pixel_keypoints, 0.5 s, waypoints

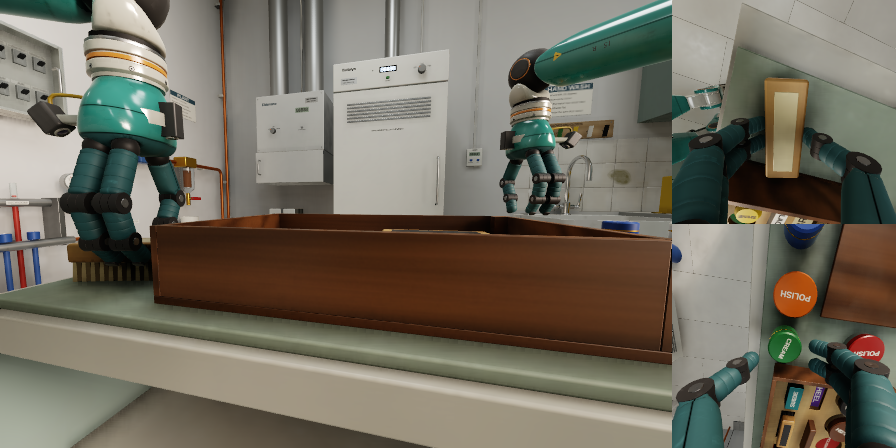R 348 -35 475, 0 100 8, -5 8 -100, 54, tips 0 -36 146, 12 35 147, -12 35 147. L -191 18 258, 0 99 13, -5 -13 99, 35, tips 0 26 145, 12 -26 146, -12 -25 147. Base. Camera 944, 0 -100 -9

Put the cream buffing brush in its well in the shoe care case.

R690372500672470505702471494t500500500i500501500m500500500 L297276485321466461293469517t500486496i500510497m500511497 B500500500
